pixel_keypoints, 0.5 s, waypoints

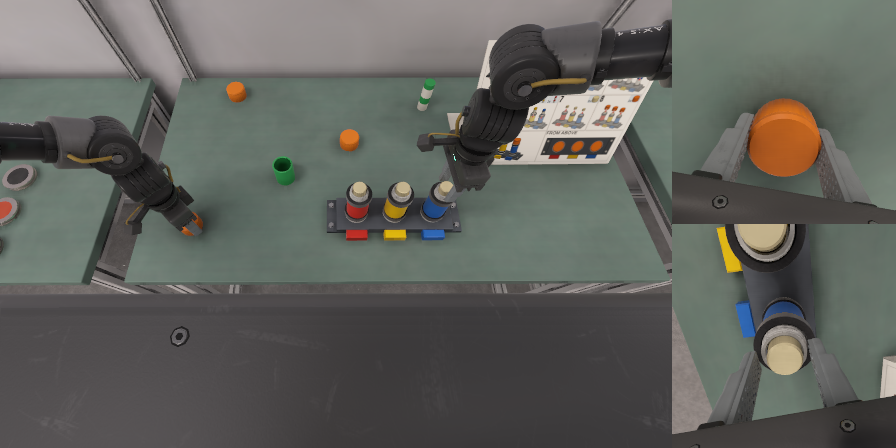R 242 -81 662, 0 41 91, -10 -91 41, 43. L -368 -3 769, 0 41 91, -71 -64 29, 53. Base. Camera 718, 0 -41 -91

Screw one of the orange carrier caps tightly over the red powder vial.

R622366472606443476597406477 L332451437350476445365501447 B500500500
